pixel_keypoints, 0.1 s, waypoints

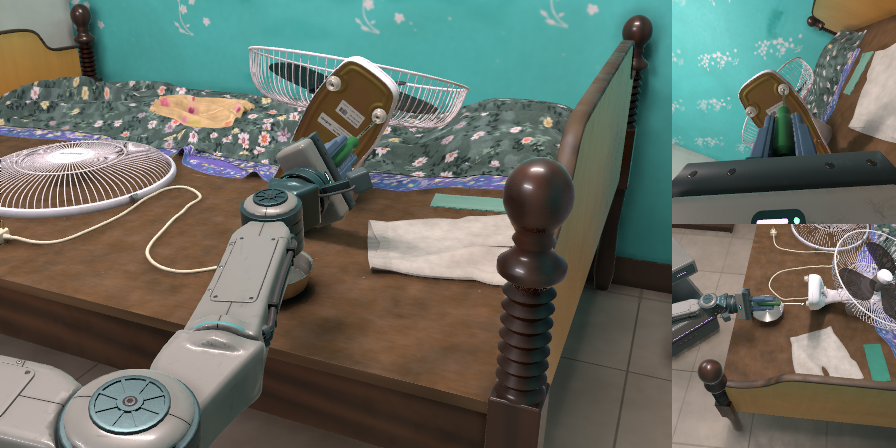R 10 -101 1009, 37 -47 80, 47 84 27, 20. Camera 1007, -2 -92 -39

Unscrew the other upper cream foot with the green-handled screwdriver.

R476439512506378514513396508
